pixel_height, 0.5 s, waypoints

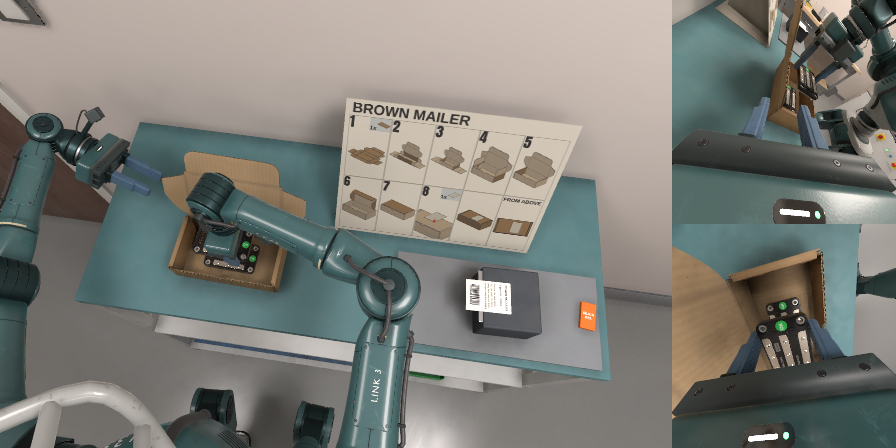R -188 838 303, 0 100 0, -18 0 -98, 65. L -371 814 425, 88 33 -33, -18 -43 -89, 40. Base. Camera 938, 0 93 38, 100 0 0

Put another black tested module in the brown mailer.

R243251048500500500495 L149181125 B500500500
